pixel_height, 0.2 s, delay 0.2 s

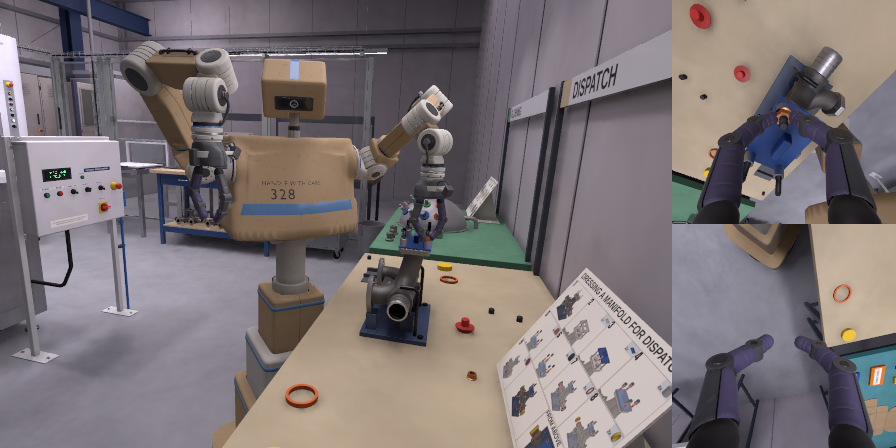R -254 171 818, 0 100 0, 84 0 -54, 24, tips 0 -20 145, 0 20 146. L 245 246 1013, 0 100 0, -94 0 -34, 11, tips 0 13 146, 0 -14 146. Base. Camera 523, 1 22 98, 100 -4 0

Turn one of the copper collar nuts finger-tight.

R209213352500500500501t500500500i500500500 L427234277500527500489t500480491i500526487 B500500500
